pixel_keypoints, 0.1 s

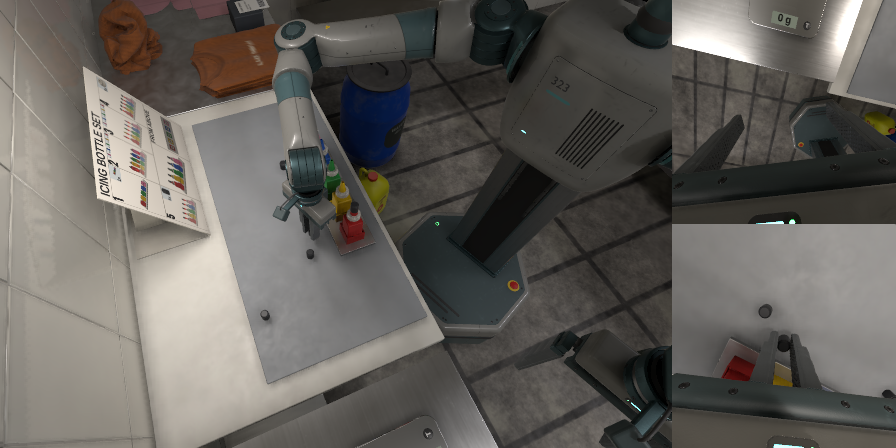R -63 18 934, -2 49 87, -70 -63 34, 19. L 332 252 529, -2 49 87, -69 -64 35, 128. Base. Camera 876, 2 -49 -87

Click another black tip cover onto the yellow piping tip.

R477438431484487440474475438 L785746500683699500775822500 B500500500
